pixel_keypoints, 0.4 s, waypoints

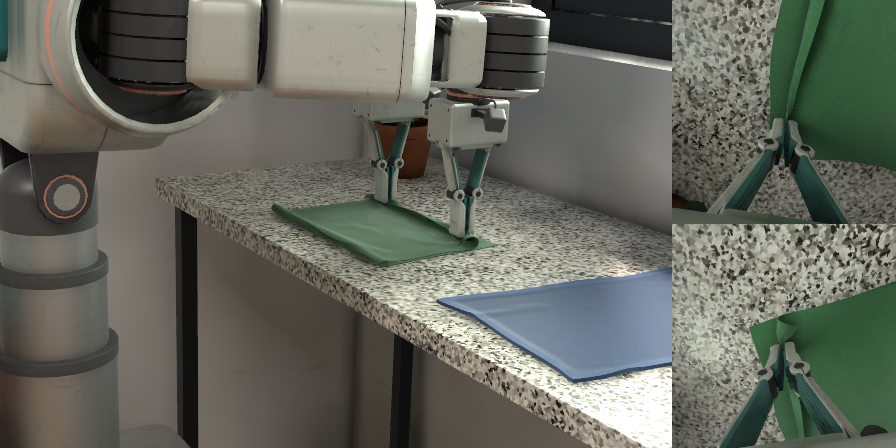R 179 0 1592, -3 96 27, -87 11 -48, 2. L 79 -52 1771, -3 96 26, -87 11 -47, 2. Camera 443, 3 -96 -26

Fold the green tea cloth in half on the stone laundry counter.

R629374500636496504610501496 L551338500535452497561448504
